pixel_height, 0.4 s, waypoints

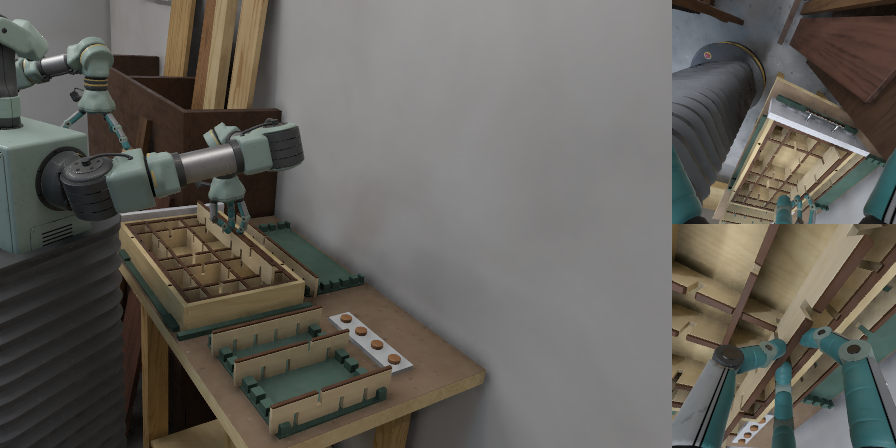R -215 598 1412, 12 99 6, 82 -13 56, 21, tips 0 -6 144, 22 12 148, -22 12 147. L -615 451 1578, 0 100 0, 0 0 100, 142, tips 0 109 127, 95 -55 129, -95 -55 129. Base. Camera 715, 4 37 93, 99 -11 0

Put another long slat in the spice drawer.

R229232105501500499485t500516490i498487496m502487497 L098142265t500500500i501499499m499499499 B500500500
